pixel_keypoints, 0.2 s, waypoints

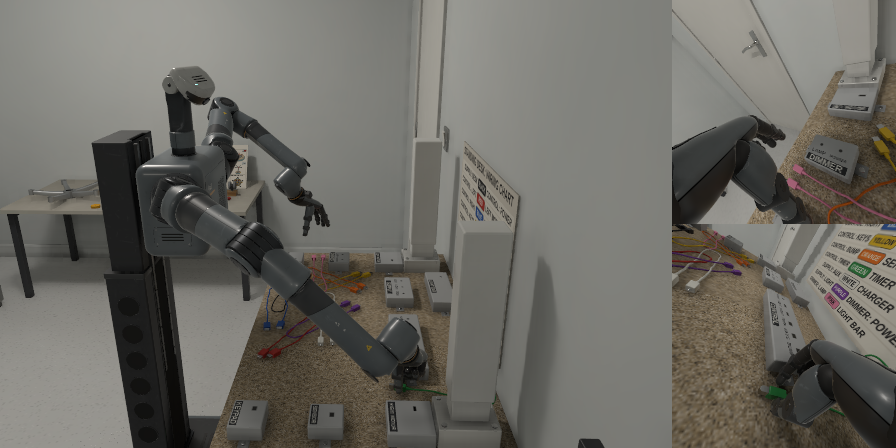R 159 380 1275, -6 92 39, 52 -30 80, 9, tips 17 28 124, 25 64 125, 6 43 75, -13 40 67. L -74 14 1930, 10 96 28, -58 28 -76, 96, tips 17 13 122, 29 -106 123, 6 -107 125, -18 -107 121. Base. Camera 808, 0 -94 -34

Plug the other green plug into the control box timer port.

R571675501562743499569732504t500500500i500500500m500500500r500500501 L475456500 B500500500
